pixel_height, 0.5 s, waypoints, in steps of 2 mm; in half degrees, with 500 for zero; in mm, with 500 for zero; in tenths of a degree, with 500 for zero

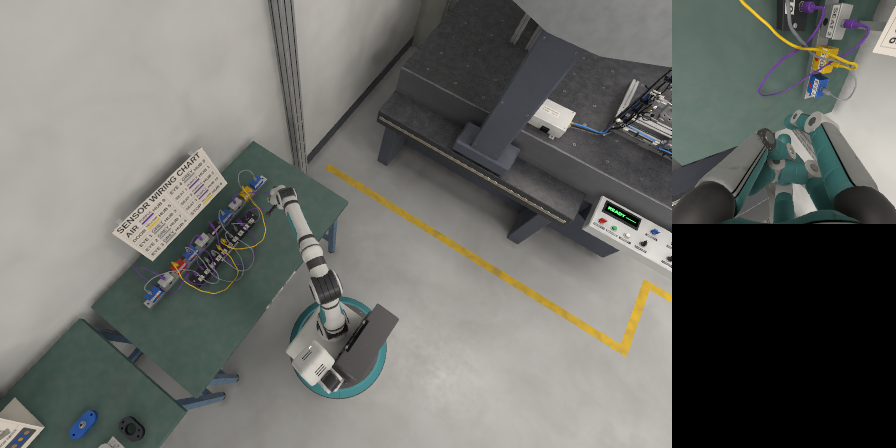R -229 1471 753, -27 86 44, 4 -44 90, 25, tips 0 23 110, 13 -4 147, -16 -18 81, -8 12 147, -23 -7 146. Base. Camera 2529, 3 92 39, 100 -3 0

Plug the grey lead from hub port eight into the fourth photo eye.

R293208552491504486501t500504490i500500500m503502512r500500500l500500500 B500500500
